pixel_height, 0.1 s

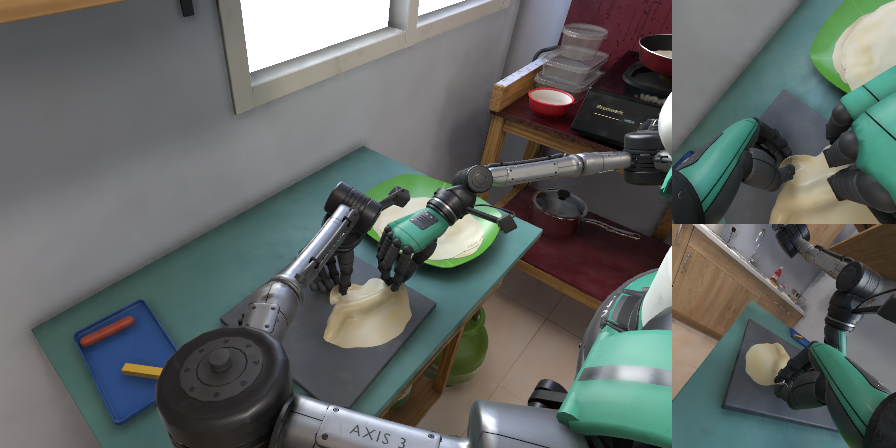R 108 569 516, -33 91 -24, -74 -41 -53, 0, tips 15 40 124, 21 53 126, 4 52 125, -13 47 121, -28 49 109. L 5 582 521, 14 97 -20, 56 -25 -79, 11, tips 15 -34 124, 21 -61 125, 4 -60 125, -12 -59 122, -27 -60 110. Base. Camera 611, 0 65 76, 100 0 0

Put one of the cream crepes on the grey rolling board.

R396281042t501509498i500495498m500499499r500500500l500500500 L338284028501500500493t500497500i500504500m500505500r500505500l500506500 B500500500
